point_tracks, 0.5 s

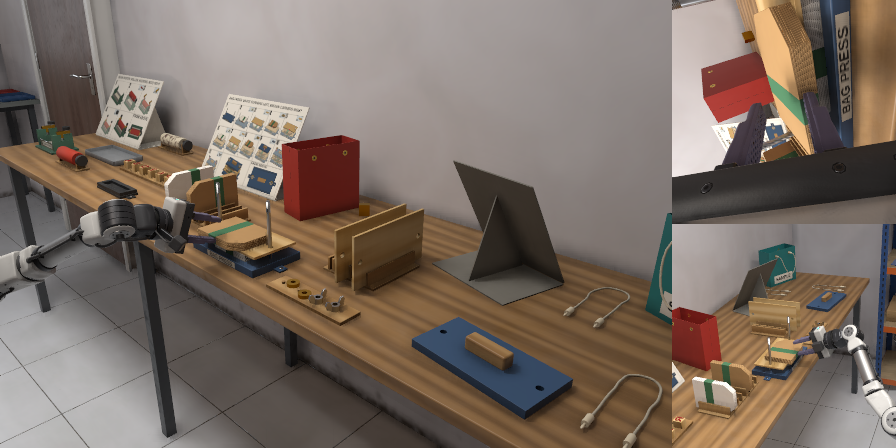R -280 12 1244, 66 10 75, -26 96 10, 37. Base. Camera 550, -1 -93 -37
0: (163.6, 223.4, 1.154)
1: (213.9, 216.2, 1.241)
2: (208.0, 240.7, 1.247)
base: (0.000, 0.000, 0.000)

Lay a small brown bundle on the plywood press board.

0: (173.4, 220.7, 1.168)
1: (222.5, 213.8, 1.255)
2: (216.6, 237.9, 1.261)
